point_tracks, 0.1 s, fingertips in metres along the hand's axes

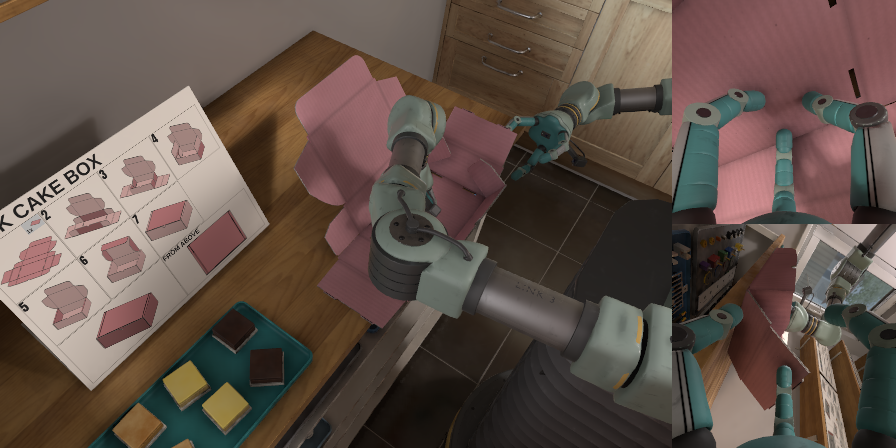R 381 -138 1091, -72 56 -42, -5 -64 -77, 84, tips 0 -51 147, 43 25 147, -43 25 147. L 127 -16 1045, -1 62 79, -59 63 -50, 41, tips 0 28 147, 25 -14 147, -25 -15 147. Base. Camera 1686, 1 -62 -78
0: (553.1, 127.4, 1.141)
1: (516.0, 173.8, 1.130)
2: (527.0, 136.2, 1.051)
3 thumb: (0.000, -0.051, 0.147)
4 index: (0.043, 0.025, 0.147)
5 middle: (-0.043, 0.025, 0.147)
10: (406.7, 172.6, 0.950)
11: (391.3, 224.8, 1.029)
12: (407.7, 205.2, 1.060)
13 thumb: (0.000, 0.028, 0.147)
14 index: (0.025, -0.014, 0.147)
15 middle: (-0.025, -0.015, 0.147)
base: (0.000, 0.000, 0.000)

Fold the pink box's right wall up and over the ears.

0: (545.4, 119.6, 1.125)
1: (508.4, 168.5, 1.120)
2: (519.4, 132.0, 1.035)
3 thumb: (0.000, -0.050, 0.147)
5 middle: (-0.044, 0.027, 0.148)
10: (406.0, 176.4, 0.958)
11: (390.7, 228.5, 1.037)
12: (407.8, 208.1, 1.069)
13 thumb: (0.000, 0.028, 0.146)
14 index: (0.028, -0.019, 0.148)
15 middle: (-0.024, -0.015, 0.148)
